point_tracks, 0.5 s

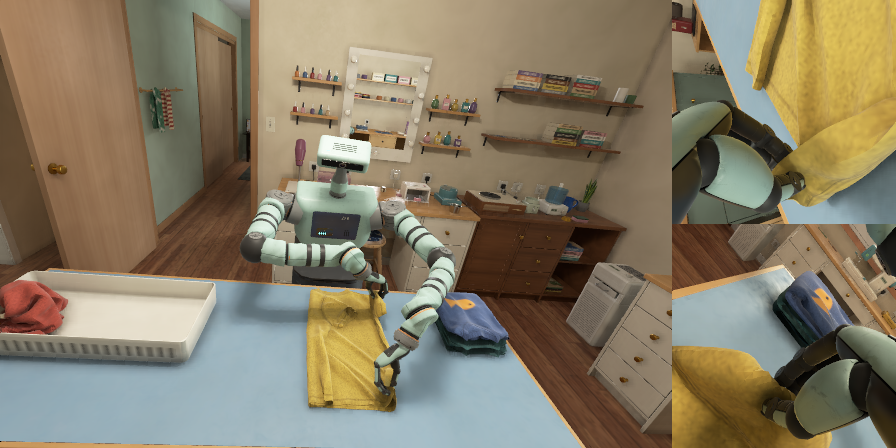R 136 249 1041, 1 91 42, 99 -7 13, 2, tips 13 34 103, 17 49 105, 4 48 104. L 135 415 760, 10 99 -6, 98 -9 18, 0, tips 13 -36 103, 17 -47 104, 3 -46 104. Base. Camera 1514, 11 -91 -41
0: (376.2, 265.6, 0.991)
1: (371.4, 295.5, 1.039)
2: (377.5, 294.8, 1.042)
3: (0.013, 0.034, 0.103)
4: (0.017, 0.049, 0.105)
5: (0.004, 0.048, 0.104)
10: (383.3, 339.5, 0.767)
11: (392.3, 387.1, 0.761)
12: (384.8, 388.6, 0.758)
13: (0.013, -0.036, 0.103)
14: (0.017, -0.047, 0.104)
15: (0.003, -0.046, 0.104)
base: (0.000, 0.000, 0.000)

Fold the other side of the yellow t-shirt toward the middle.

0: (356.0, 262.1, 0.979)
1: (355.0, 292.5, 1.028)
2: (360.7, 291.6, 1.030)
3: (0.015, 0.047, 0.097)
4: (0.017, 0.039, 0.100)
5: (0.004, 0.044, 0.102)
10: (368.9, 337.8, 0.764)
11: (382.2, 385.4, 0.755)
12: (374.6, 387.5, 0.751)
13: (0.014, -0.049, 0.097)
14: (0.017, -0.037, 0.100)
15: (0.003, -0.045, 0.103)
